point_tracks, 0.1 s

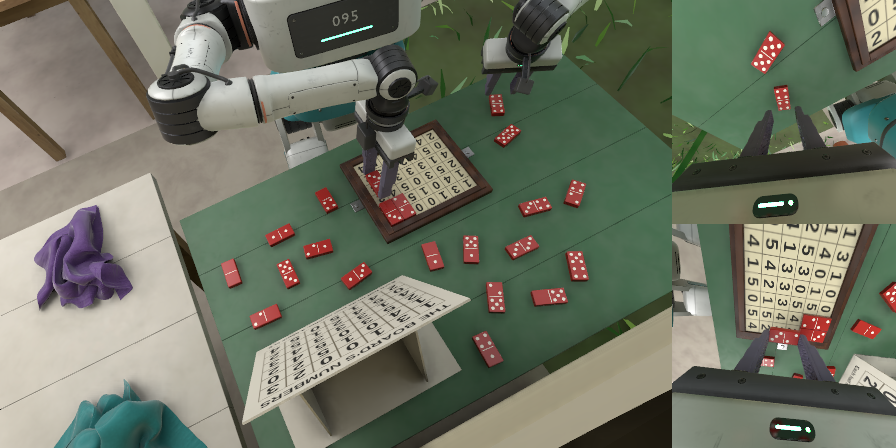R 80 -87 874, -1 52 85, 43 77 -47, 54. L 353 -292 950, 12 12 99, -99 2 12, 41. Base. Camera 1574, -12 -47 -88
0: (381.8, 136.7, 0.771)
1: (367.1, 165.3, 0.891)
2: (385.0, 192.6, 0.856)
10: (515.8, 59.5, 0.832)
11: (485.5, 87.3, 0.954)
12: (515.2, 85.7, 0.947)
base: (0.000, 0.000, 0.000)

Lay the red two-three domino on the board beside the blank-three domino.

0: (381.9, 138.9, 0.776)
1: (368.4, 168.8, 0.894)
2: (383.8, 192.4, 0.864)
10: (515.1, 61.8, 0.837)
11: (485.0, 89.2, 0.959)
12: (514.6, 87.6, 0.952)
